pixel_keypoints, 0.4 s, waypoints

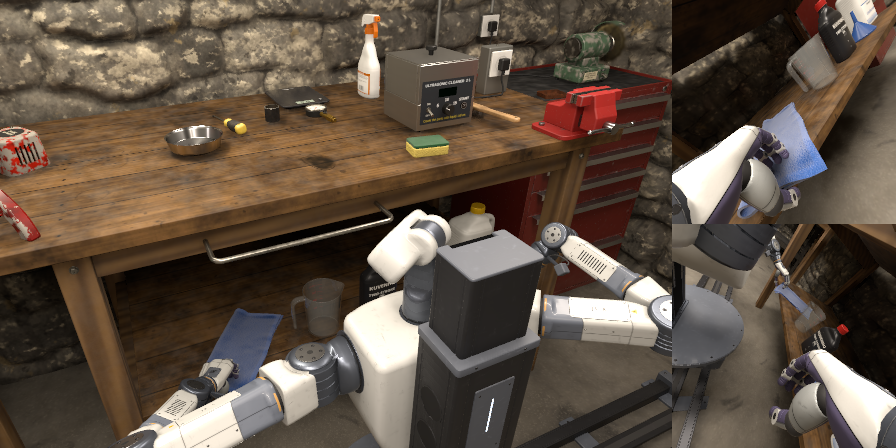R 467 209 1337, 3 86 51, -100 -2 9, 30, tips 15 24 125, 21 70 126, 4 69 125, -13 70 121, -28 72 109. L -284 435 1321, 7 62 78, -15 78 -60, 42, tips 15 -18 125, 21 -76 125, 4 -76 125, -13 -76 121, -28 -78 109. Base. Camera 1477, -2 -87 -50

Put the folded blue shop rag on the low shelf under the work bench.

R676559500676613500661612500t500500500i500501500r500500500l500500500 L383723502393756511398728502t501492499i500505499m500504499r500506500l500504500 B500500500
